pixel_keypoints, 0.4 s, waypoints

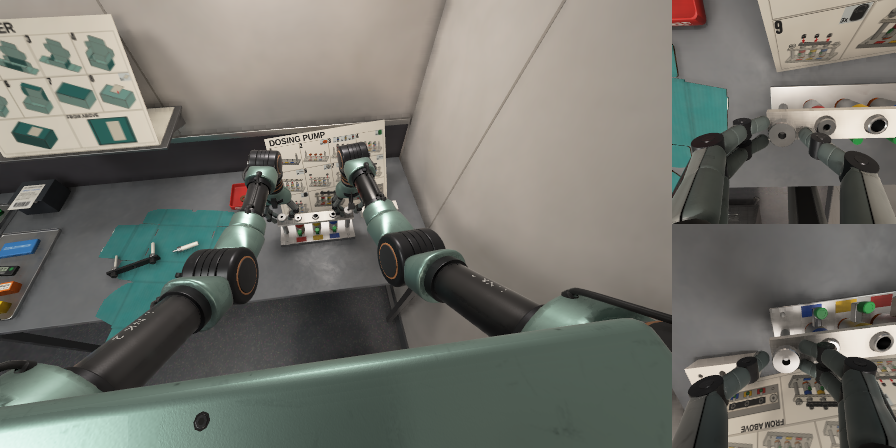R 44 -47 848, 0 54 84, -100 4 -3, 32, tips 0 -25 145, 12 24 147, -12 24 147. L -178 -23 832, 0 55 84, 100 -4 3, 32, tips 0 25 145, 12 -24 146, -12 -24 146. Base. Head -7 57. Camera 806, 0 -54 -84

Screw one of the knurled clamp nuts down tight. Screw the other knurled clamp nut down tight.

R514444498517479499505478500t500504500i500495500m500495500 L439454500451489499439488501t500495500i500504500m500505500 B500501500
